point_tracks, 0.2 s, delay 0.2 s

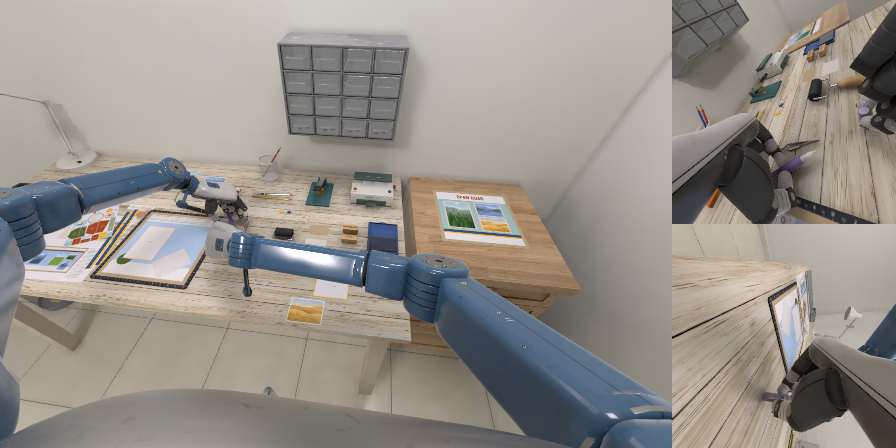R -322 75 916, 8 1 100, -99 -9 8, 1, tips 21 51 177, 23 83 178, 9 64 89, -14 60 80, -31 59 72. L -400 -10 1046, 0 71 70, -85 36 -37, 0, tips 24 -51 154, 26 -81 156, 9 -63 89, -14 -61 80, -31 -59 72. Camera 1496, 0 -71 -71
0: (221.2, 248.6, 0.796)
1: (242.0, 245.7, 0.915)
2: (235.9, 245.1, 0.917)
3: (0.021, 0.051, 0.177)
4: (0.023, 0.083, 0.178)
5: (0.009, 0.064, 0.089)
6: (-0.014, 0.060, 0.080)
7: (-0.031, 0.059, 0.072)
10: (221.4, 195.7, 0.962)
11: (227.9, 221.2, 1.043)
12: (233.1, 219.3, 1.050)
13: (0.024, -0.051, 0.154)
14: (0.026, -0.081, 0.156)
15: (0.009, -0.063, 0.089)
16: (-0.014, -0.061, 0.080)
17: (-0.031, -0.059, 0.072)

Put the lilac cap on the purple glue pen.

0: (223.9, 243.2, 0.771)
1: (242.8, 242.6, 0.890)
2: (237.1, 240.5, 0.891)
3: (0.022, 0.058, 0.175)
4: (0.023, 0.077, 0.176)
6: (-0.014, 0.061, 0.080)
10: (221.0, 191.3, 0.943)
11: (227.7, 217.6, 1.023)
12: (233.1, 215.8, 1.031)
13: (0.026, -0.061, 0.149)
14: (0.028, -0.070, 0.151)
15: (0.009, -0.063, 0.090)
16: (-0.014, -0.062, 0.079)
